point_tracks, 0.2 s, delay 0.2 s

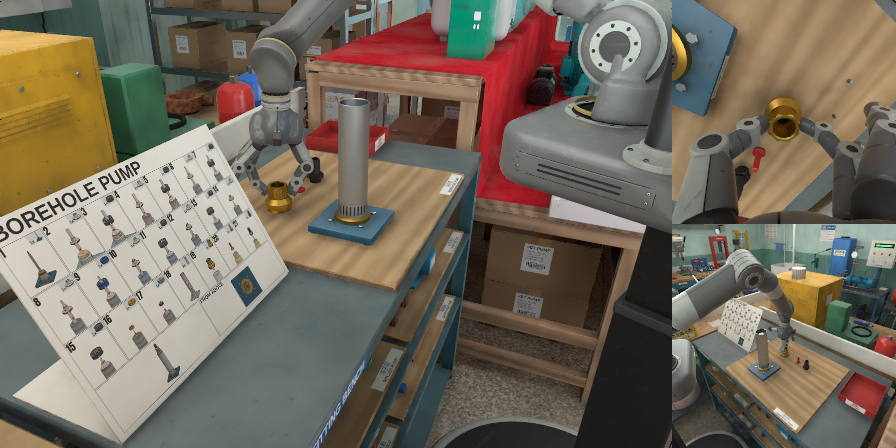R -127 -83 1182, -3 89 46, -100 0 -7, 37, tips 0 -32 175, 30 109 169, 0 29 177, -30 109 169. Base. Camera 546, 0 -88 -47
0: (275.8, 131.7, 1.127)
1: (289.9, 184.9, 1.184)
2: (263.5, 184.7, 1.180)
3: (0.000, -0.032, 0.175)
4: (0.030, 0.109, 0.169)
5: (0.000, 0.029, 0.177)
6: (-0.030, 0.109, 0.169)
base: (0.000, 0.000, 0.000)

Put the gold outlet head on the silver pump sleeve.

0: (275.7, 126.0, 1.120)
1: (286.4, 179.7, 1.177)
2: (266.6, 179.5, 1.174)
3: (0.000, -0.010, 0.168)
4: (0.030, 0.098, 0.175)
5: (0.000, -0.005, 0.163)
6: (-0.030, 0.098, 0.175)
